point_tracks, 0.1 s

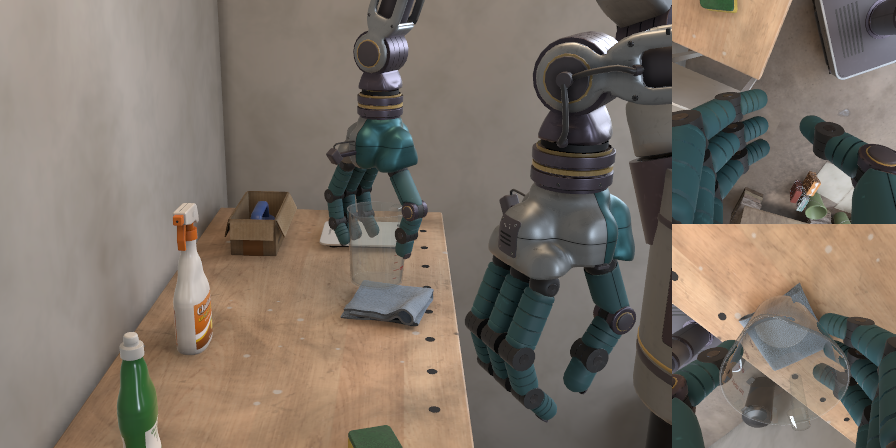R 81 21 1541, 0 95 32, -65 -24 72, 104, tips 0 -68 231, 37 55 234, 0 65 235, -37 53 234. L 249 176 924, 0 94 33, 94 -12 32, 40, tips 0 35 232, 37 -33 235, 0 -33 235, -37 -32 235. Camera 699, 0 -94 -33
0: (378.1, 173.6, 1.502)
1: (400.2, 242.3, 1.496)
2: (355.6, 226.0, 1.586)
3: (0.000, -0.068, 0.231)
4: (0.037, 0.055, 0.234)
5: (0.000, 0.065, 0.235)
6: (-0.037, 0.053, 0.234)
10: (560.1, 279.5, 0.884)
11: (572.7, 370.6, 0.934)
12: (528.5, 379.9, 0.914)
13: (0.000, 0.035, 0.232)
14: (0.037, -0.033, 0.235)
15: (0.000, -0.033, 0.235)
16: (-0.037, -0.032, 0.235)

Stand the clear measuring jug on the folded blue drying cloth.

0: (383.7, 174.3, 1.532)
1: (402.9, 240.5, 1.532)
2: (364.3, 226.2, 1.611)
3: (0.000, -0.056, 0.230)
4: (0.037, 0.050, 0.233)
5: (0.000, 0.053, 0.234)
6: (-0.037, 0.050, 0.233)
10: (560.2, 279.7, 0.884)
11: (572.8, 370.9, 0.933)
12: (528.8, 380.2, 0.914)
14: (0.037, -0.032, 0.235)
15: (0.000, -0.032, 0.235)
16: (-0.037, -0.032, 0.234)
